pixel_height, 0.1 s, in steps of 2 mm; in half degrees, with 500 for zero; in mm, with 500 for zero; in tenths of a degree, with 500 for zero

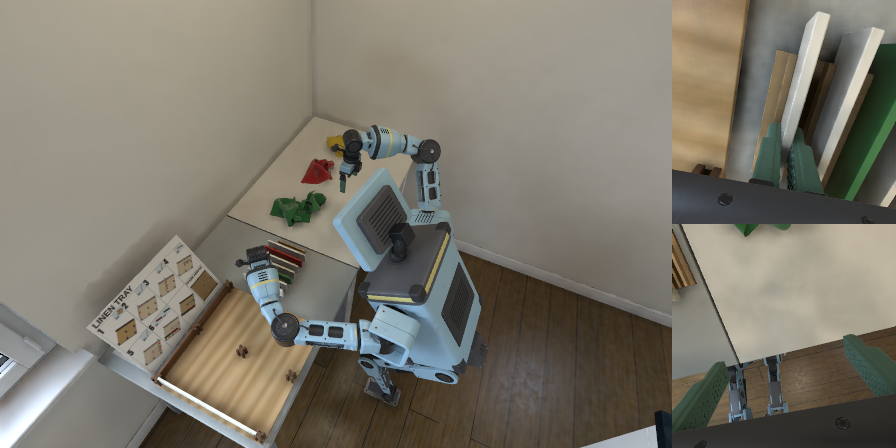R 97 1071 1134, 0 100 0, 45 0 89, 110. L -254 1352 788, 0 100 0, 41 0 91, 7. Base. Camera 2191, 3 77 64, 100 -4 0

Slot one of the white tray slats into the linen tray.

R348180560 L262283422500500500493 B500500500
